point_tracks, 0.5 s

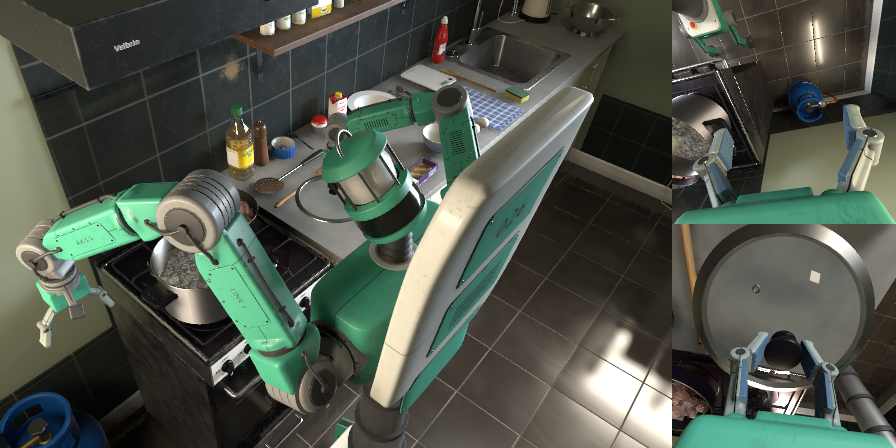R -4 -121 1784, -5 75 66, 78 44 -44, 38. L -520 201 1122, -4 75 66, -65 48 -59, 116. Base. Camera 1215, 4 -74 -67
0: (335.5, 154.5, 1.705)
1: (326.8, 181.8, 1.797)
2: (340.8, 189.1, 1.772)
10: (61.3, 282.5, 1.043)
11: (46.1, 343.0, 1.083)
12: (108.1, 303.4, 1.162)
base: (0.000, 0.000, 0.000)

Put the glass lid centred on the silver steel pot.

0: (327.2, 140.5, 1.637)
1: (319.8, 170.1, 1.727)
2: (331.9, 176.4, 1.706)
10: (61.1, 282.7, 1.042)
11: (46.0, 343.2, 1.082)
12: (108.0, 303.5, 1.162)
